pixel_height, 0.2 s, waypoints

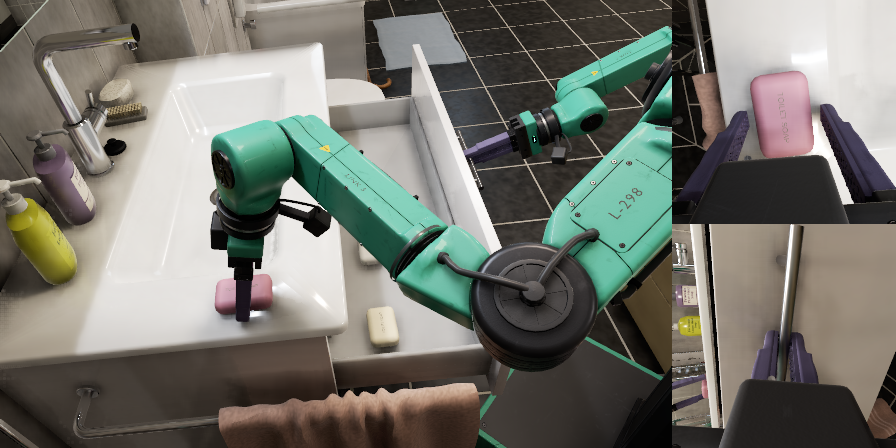R 205 630 796, -94 35 -6, 34 94 2, 10. L -172 522 412, -25 97 4, -5 -5 100, 66. Camera 785, -7 70 71, 100 9 0

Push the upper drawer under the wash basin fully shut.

R445159157500500500490 L240278284500500500500
